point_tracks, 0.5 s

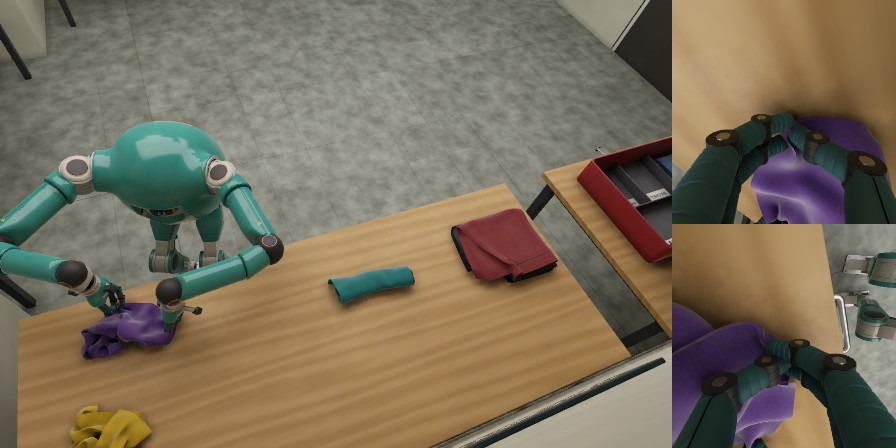R -682 253 1340, 8 52 85, -7 -85 52, 0, tips 0 0 142, 12 -7 141, -12 5 147. L -501 293 1332, -26 48 83, -16 83 -53, 0, tips 0 13 143, 12 0 144, -12 -3 145. Base. Camera 2130, 8 -55 -83
0: (95.3, 289.2, 1.238)
1: (116.1, 307.0, 1.335)
2: (117.3, 300.9, 1.345)
3: (0.000, 0.000, 0.142)
4: (0.012, -0.007, 0.141)
5: (-0.012, 0.005, 0.147)
10: (171.5, 304.7, 1.232)
11: (172.6, 320.4, 1.327)
12: (174.8, 314.3, 1.337)
13: (0.000, 0.013, 0.143)
14: (0.012, 0.000, 0.144)
15: (-0.012, -0.003, 0.145)
base: (0.000, 0.000, 0.000)

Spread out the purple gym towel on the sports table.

0: (91.3, 284.7, 1.217)
1: (112.7, 303.2, 1.314)
2: (114.0, 296.9, 1.324)
3: (0.000, 0.020, 0.129)
4: (0.012, -0.018, 0.135)
5: (-0.012, -0.019, 0.135)
10: (170.9, 300.2, 1.212)
11: (172.0, 316.4, 1.307)
12: (174.3, 310.2, 1.317)
13: (0.000, 0.005, 0.140)
14: (0.012, 0.006, 0.141)
15: (-0.012, 0.005, 0.141)
